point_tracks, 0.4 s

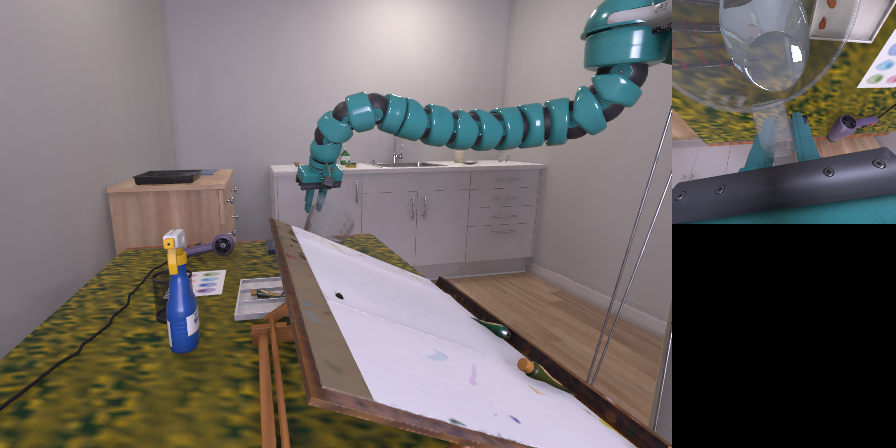R -62 -47 1078, -20 78 59, -89 11 -45, 22. Camera 388, -1 -98 -22
0: (320.2, 167.9, 1.007)
1: (319.4, 205.2, 1.087)
2: (305.4, 206.6, 1.068)

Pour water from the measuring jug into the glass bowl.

0: (321.7, 167.5, 0.999)
1: (317.0, 204.9, 1.076)
2: (309.8, 205.6, 1.066)
